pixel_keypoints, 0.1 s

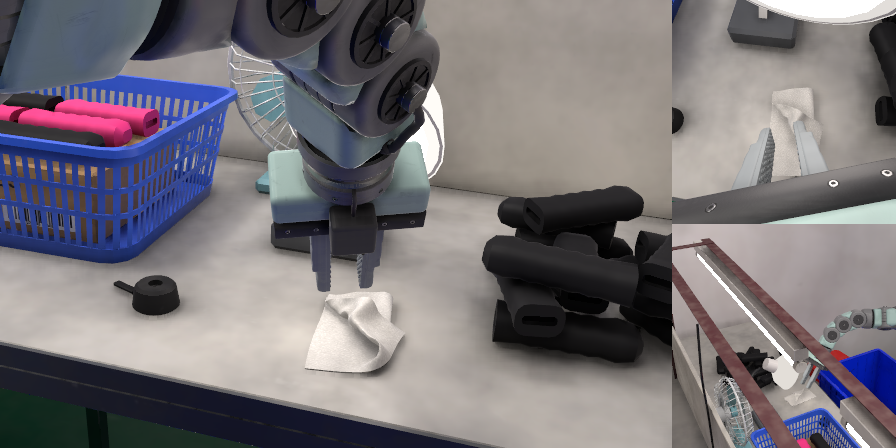R 7 42 617, -1 56 83, 99 -8 7, 25. Camera 355, 6 -92 -39

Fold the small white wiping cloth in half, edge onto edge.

R553461525507586514550579521
